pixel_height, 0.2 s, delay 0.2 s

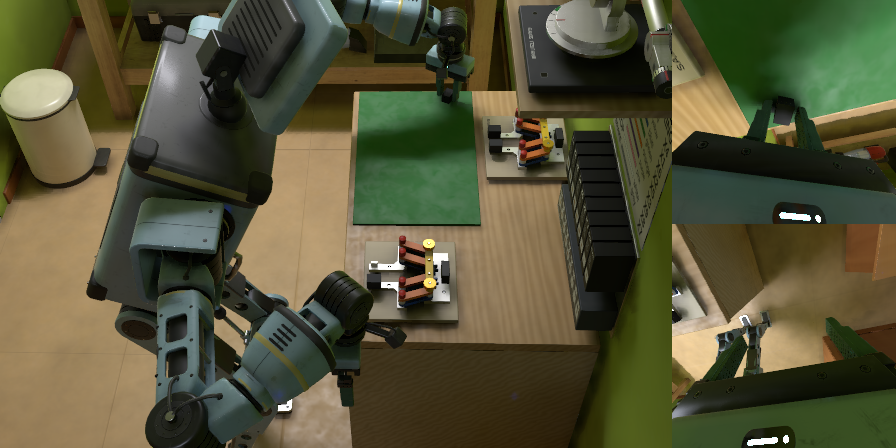R -45 1342 803, 0 100 0, -5 0 -100, 110. L 207 1533 1717, 0 100 0, -85 0 53, 33. Base. Camera 1563, -4 76 64, 100 5 0

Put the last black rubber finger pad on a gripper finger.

R348369221 L447093026500500500467 B500500500
